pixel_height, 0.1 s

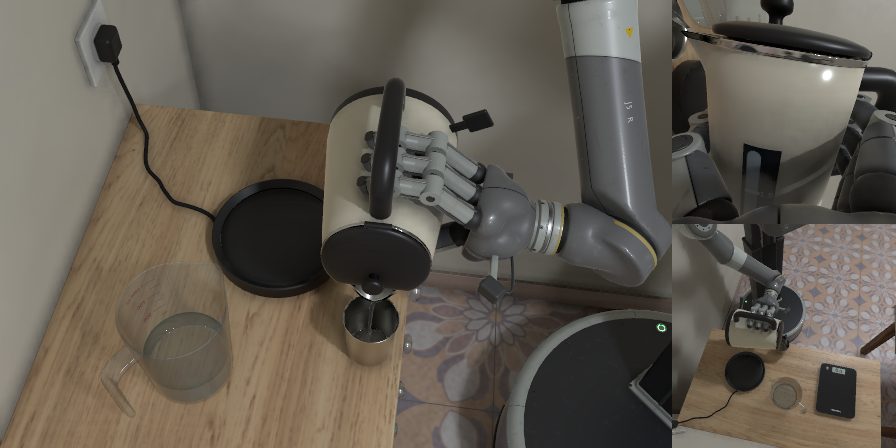R 44 709 532, -98 -6 16, 6 -100 -2, 127, tips 0 -87 173, 30 62 178, 0 63 178, -30 64 179. Camera 886, 0 82 58, 100 0 0

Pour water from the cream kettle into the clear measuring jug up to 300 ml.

R376198181504500499485t500533506i500481500m500483500r500488500
